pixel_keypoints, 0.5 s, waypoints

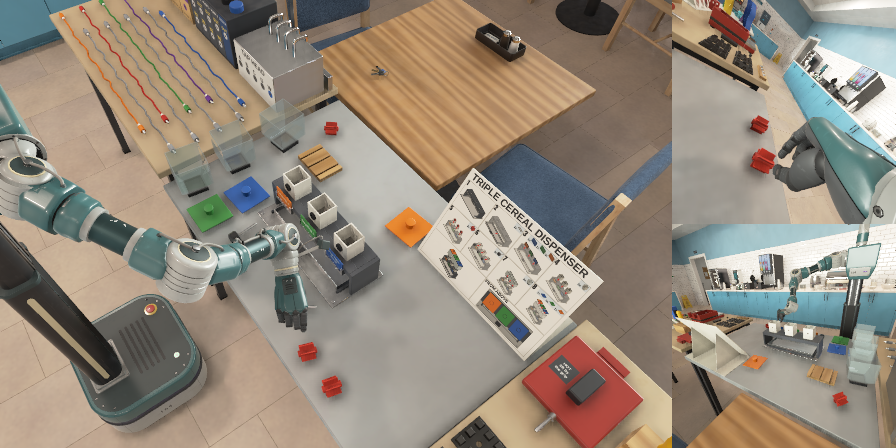R -85 250 1326, 8 81 59, 18 57 -80, 2, tips 15 34 124, 16 60 126, 6 43 74, -10 40 66, -21 39 60. Base. Camera 1320, 0 -58 -82

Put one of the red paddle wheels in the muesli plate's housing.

R462606499467652500469665495t500500500i499500499m500500499l500500500 B500499500
